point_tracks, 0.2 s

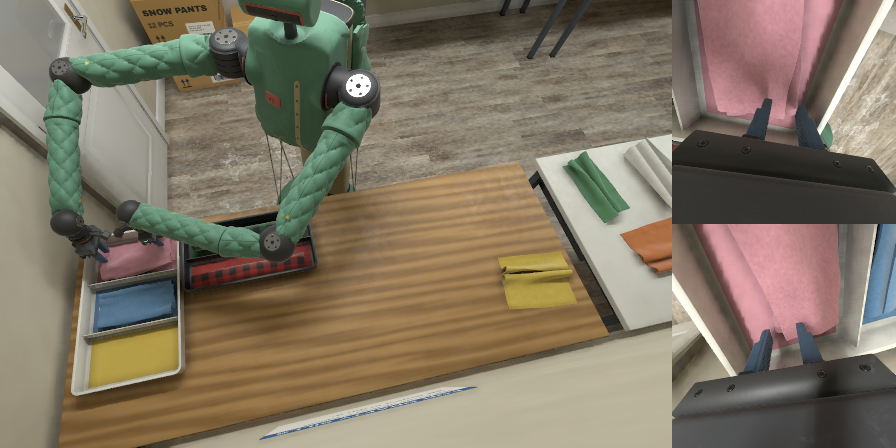R -865 117 1300, 3 58 82, 22 79 -57, 34. L -672 56 1328, -1 44 90, -22 -88 42, 34. Base. Camera 1272, 1 -43 -90
0: (83.5, 236.8, 1.202)
1: (104.6, 248.3, 1.315)
2: (102.3, 260.5, 1.284)
10: (143.7, 224.0, 1.220)
11: (158.9, 231.4, 1.340)
12: (159.1, 244.1, 1.317)
base: (0.000, 0.000, 0.000)

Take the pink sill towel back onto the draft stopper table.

0: (80.7, 240.3, 1.193)
1: (102.1, 249.8, 1.309)
2: (100.3, 262.5, 1.280)
10: (143.3, 224.9, 1.217)
11: (158.7, 232.4, 1.336)
12: (158.8, 245.1, 1.313)
base: (0.000, 0.000, -0.001)
